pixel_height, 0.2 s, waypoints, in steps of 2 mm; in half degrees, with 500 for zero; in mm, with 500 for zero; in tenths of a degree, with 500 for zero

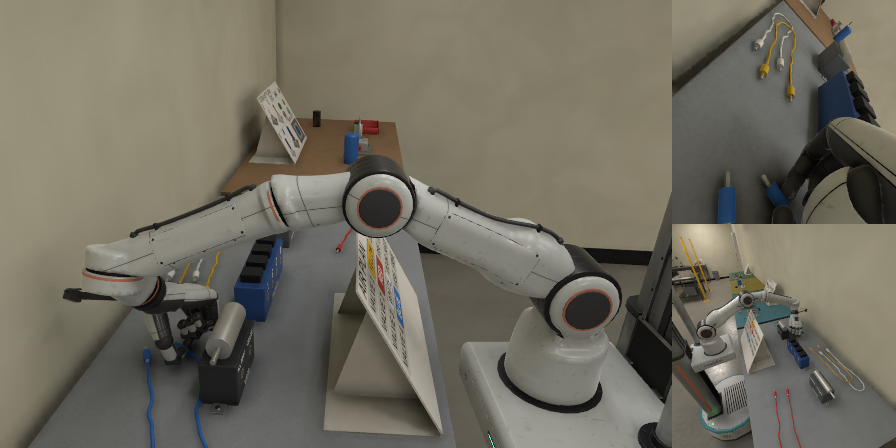R -266 650 818, 18 98 -4, 25 -1 97, 0, tips 25 51 152, 26 80 153, 9 62 97, -13 57 87, -30 57 78. Base. Camera 1509, 1 41 91, 100 -3 0

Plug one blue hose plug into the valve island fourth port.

R188353429t503520491i504482491m500500496r499501496l500501497 B500500500
